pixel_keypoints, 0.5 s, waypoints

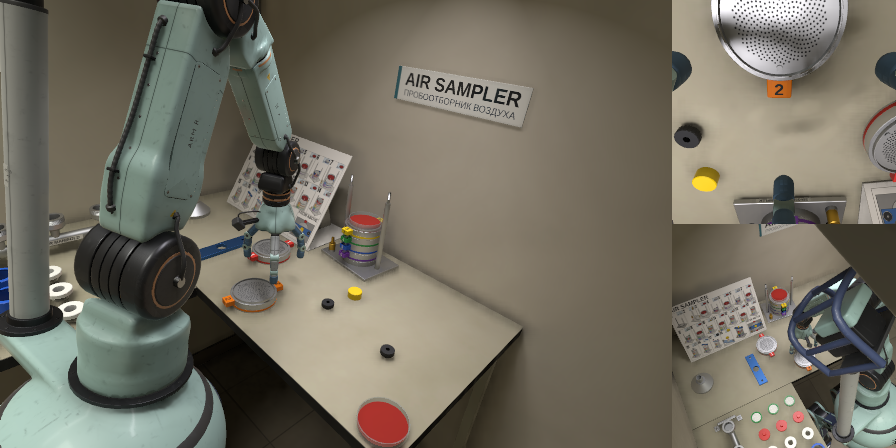R -144 85 937, -10 89 44, -13 -45 89, 127, tips 0 -72 147, 61 36 147, -62 36 147. Base. Camera 586, 10 -89 -43

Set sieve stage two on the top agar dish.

R417506476413606470419551481t500500500i500500500m500500500 B500500500
